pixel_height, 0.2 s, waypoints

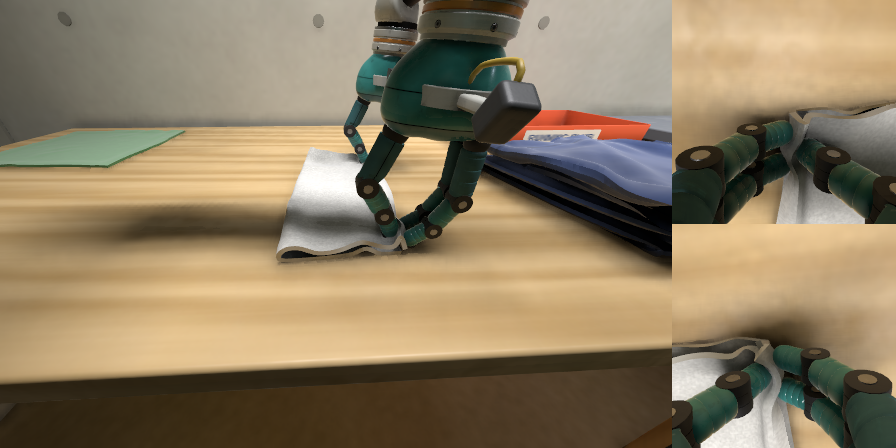R 66 132 435, -9 99 5, 100 9 1, 1, tips 0 -17 145, 12 1 146, -12 2 146. L 70 133 211, -9 100 4, -100 -9 0, 1, tips 0 16 145, 12 -2 147, -12 -2 146. Base. Head 0 32. Camera 152, 0 53 85, 100 0 0

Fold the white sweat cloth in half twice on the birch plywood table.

R373156017500500500499t500529484i500477486m500479487 L406225017500500500499t500470483i500524485m500522487 B500500500
